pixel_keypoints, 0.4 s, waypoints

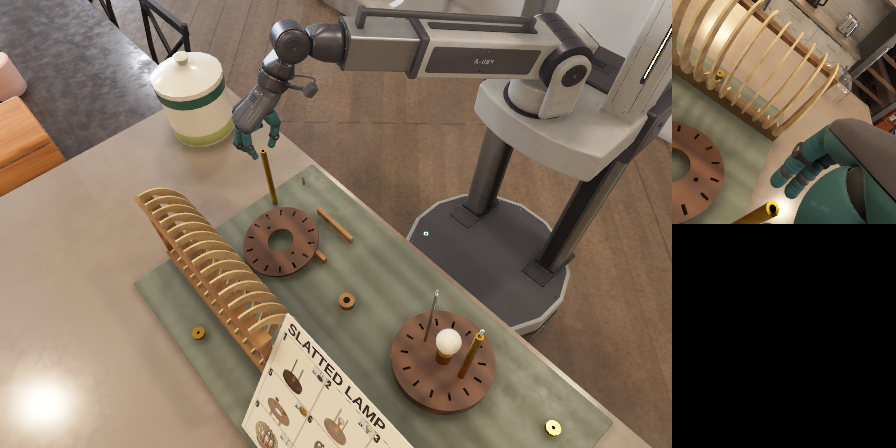R -159 -164 1062, 5 58 81, -81 50 -31, 30, tips 15 25 122, 23 70 123, 6 70 123, -8 31 78, -18 33 70. Base. Camera 1889, -5 -58 -81

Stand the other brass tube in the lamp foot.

R417329516438384515416401514t500500500i500500500m500500500r500500500l500500500 B500500500
